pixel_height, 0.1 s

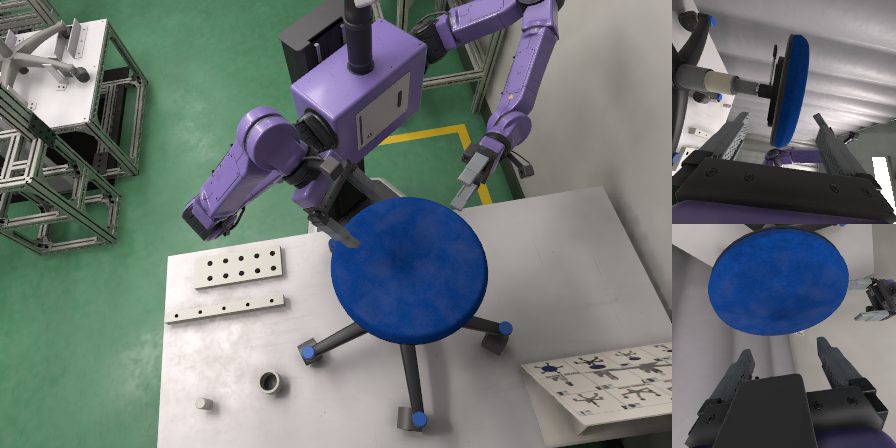R -16 639 333, 64 71 -30, 43 0 90, 90. L 194 786 458, -61 0 -80, 0 -100 0, 94. Base. Camera 1211, -8 89 45, 100 9 0

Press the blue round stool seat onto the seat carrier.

done
